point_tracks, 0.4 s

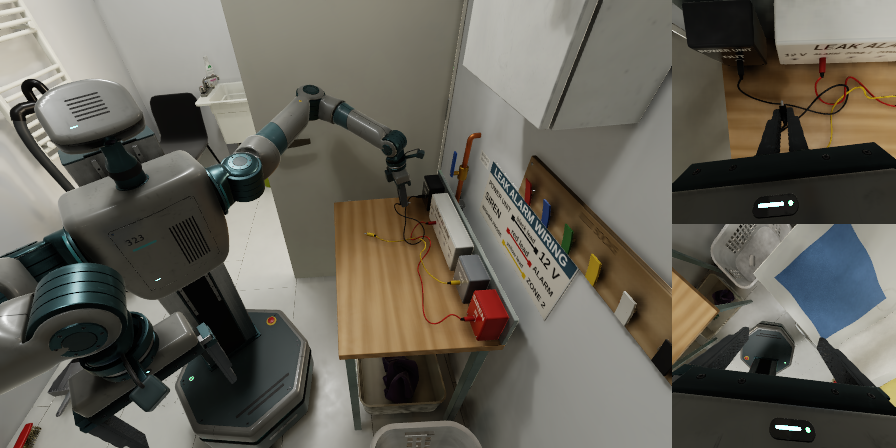R -225 275 472, 8 75 66, -76 48 -44, 128. L 261 -85 1203, 28 70 66, 15 65 -75, 12. Base. Camera 848, -8 -75 -66
0: (148.8, 370.2, 0.393)
1: (230.7, 370.8, 0.505)
2: (135.6, 443.0, 0.439)
10: (398.1, 176.1, 1.124)
11: (403.8, 203.4, 1.191)
12: (401.3, 198.5, 1.215)
base: (0.000, 0.000, 0.000)

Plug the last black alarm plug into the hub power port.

0: (148.8, 370.3, 0.393)
1: (230.8, 370.9, 0.505)
2: (135.7, 443.1, 0.439)
10: (411.5, 186.4, 1.131)
11: (416.2, 212.3, 1.201)
12: (415.0, 209.1, 1.216)
